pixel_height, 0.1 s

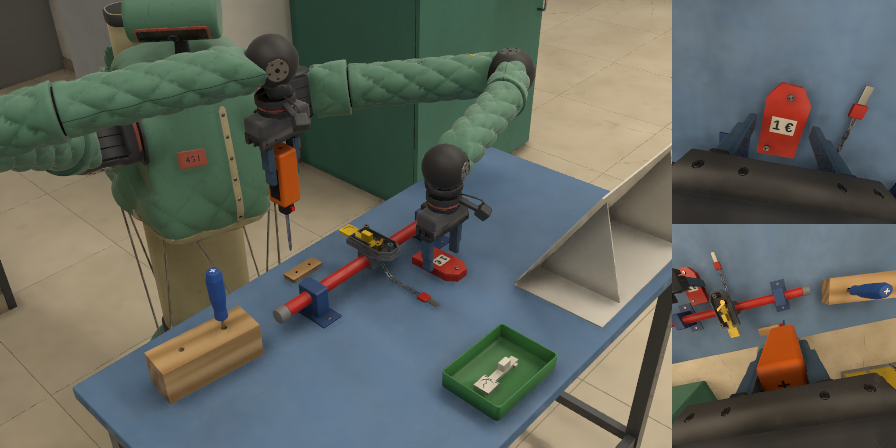R -126 670 1175, 0 100 1, -71 1 -71, 42. L 173 927 1259, 0 100 0, -71 0 -70, 74. Base. Camera 959, -3 56 83, 100 5 0

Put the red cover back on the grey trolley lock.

R281171291500500500490 L440260019500500500500 B500500500
